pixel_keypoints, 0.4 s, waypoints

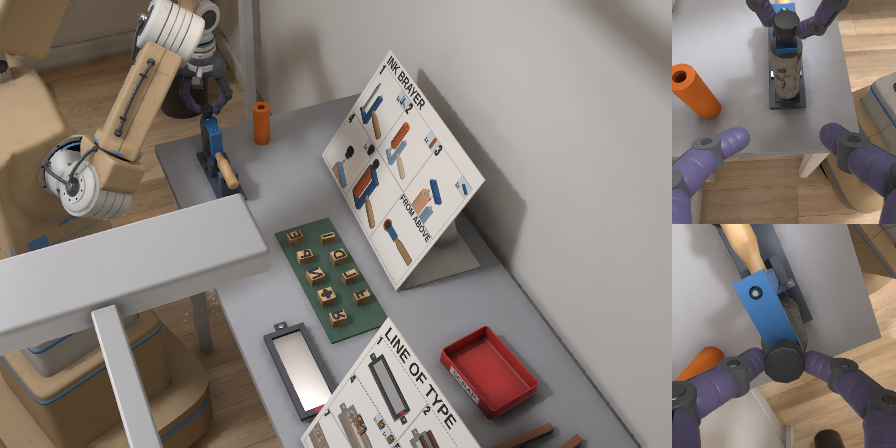R -277 -250 1723, -4 68 73, -100 -7 1, 21, tips 0 -19 146, 0 19 146. L -323 -355 1787, 25 96 9, -92 27 -29, 46, tips 0 32 146, 0 -31 147. Base. Camera 1266, 4 -67 -74

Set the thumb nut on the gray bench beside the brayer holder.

R366257500376322504367330496t500516494i500476490 L341183500339267499371256501t500500500i500500500 B500500500
